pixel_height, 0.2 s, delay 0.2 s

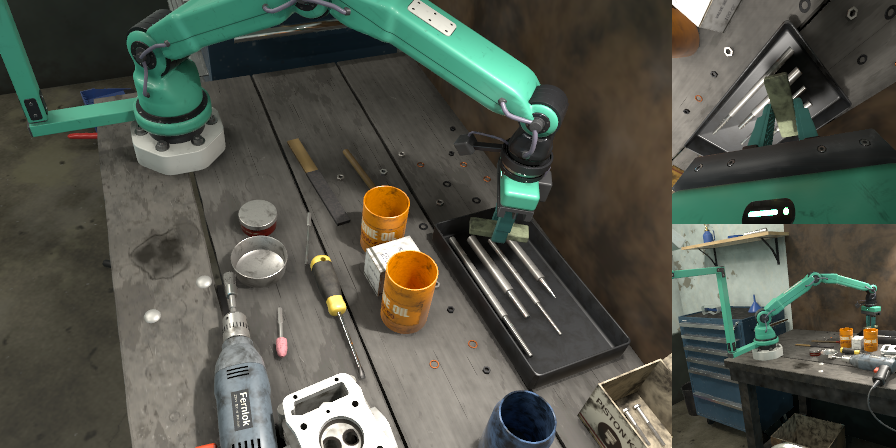R 275 688 657, -3 100 1, 17 -1 99, 27. Camera 771, 2 72 69, 100 -3 0

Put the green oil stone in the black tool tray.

R508247036500496499473
